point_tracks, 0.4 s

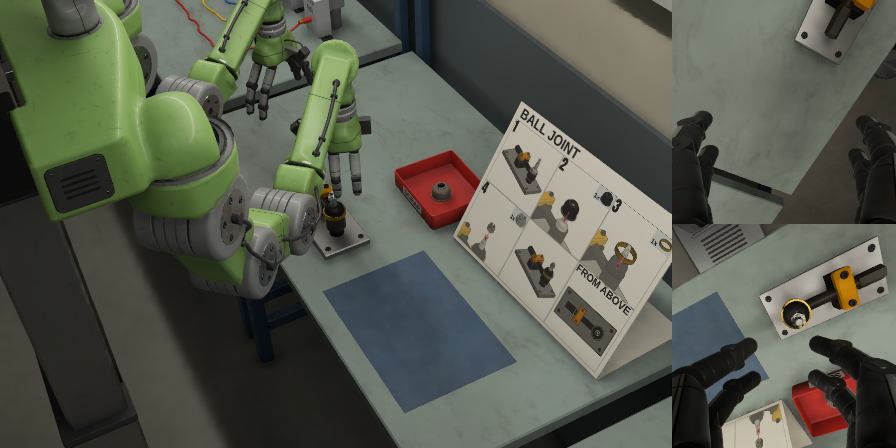R 20 -84 1728, 8 74 67, -4 -67 75, 47, tips 18 -32 147, 18 31 147, -18 32 147, -18 -32 147. L -115 -271 1927, 8 74 67, -64 56 -54, 126, tips 18 74 146, 18 -74 146, -18 -74 147, -18 74 147. Base. Camera 1260, -8 -74 -67
0: (340.3, 125.9, 1.648)
1: (346.3, 189.3, 1.703)
2: (344.7, 166.8, 1.753)
3: (0.018, -0.032, 0.147)
4: (0.018, 0.031, 0.147)
5: (-0.018, 0.032, 0.147)
6: (-0.018, -0.032, 0.147)
10: (272.6, 42.9, 1.847)
11: (256.1, 110.0, 1.888)
12: (302.9, 76.4, 1.966)
13: (0.018, 0.074, 0.146)
14: (0.018, -0.074, 0.146)
15: (-0.018, -0.074, 0.147)
16: (-0.018, 0.074, 0.147)
base: (0.000, 0.000, 0.000)

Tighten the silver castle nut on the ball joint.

0: (354.8, 134.8, 1.607)
1: (361.5, 201.9, 1.657)
2: (356.9, 174.2, 1.717)
3: (0.018, -0.039, 0.147)
4: (0.018, 0.040, 0.147)
5: (-0.018, 0.040, 0.147)
6: (-0.018, -0.040, 0.147)
10: (272.7, 42.9, 1.846)
11: (256.1, 110.1, 1.888)
12: (302.9, 76.4, 1.966)
13: (0.018, 0.074, 0.147)
14: (0.018, -0.074, 0.147)
15: (-0.018, -0.073, 0.147)
